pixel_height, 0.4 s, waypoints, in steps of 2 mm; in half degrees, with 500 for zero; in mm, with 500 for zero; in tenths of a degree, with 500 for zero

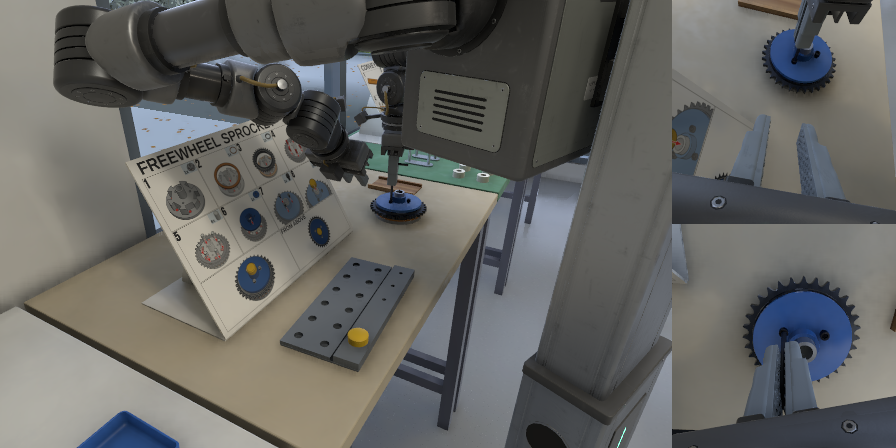R 130 382 979, -1 100 0, 24 0 97, 5. L 40 328 849, 37 71 61, 86 0 -52, 24. Base. Camera 1358, 0 45 89, 100 0 0

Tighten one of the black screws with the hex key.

R392177490500489499496 L355177515 B500500500
